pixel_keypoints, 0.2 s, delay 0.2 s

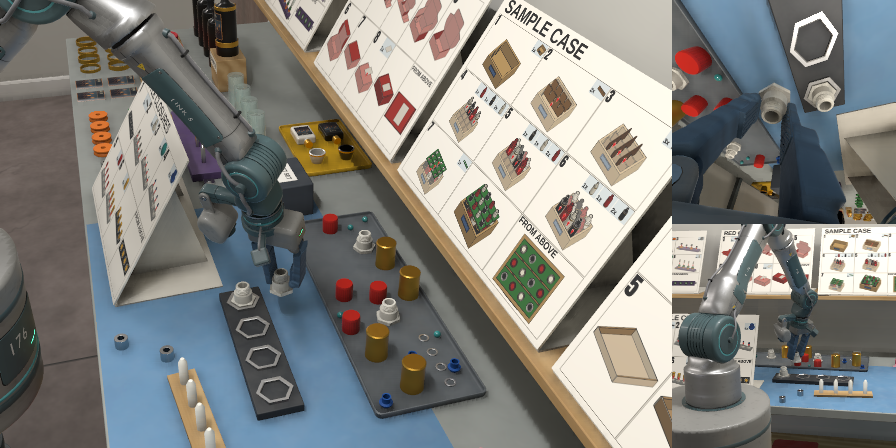R -103 83 1339, 6 66 75, -95 -20 25, 29. Base. Camera 881, 2 -84 -54

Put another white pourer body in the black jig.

R398535476418610476408605473 B500500500
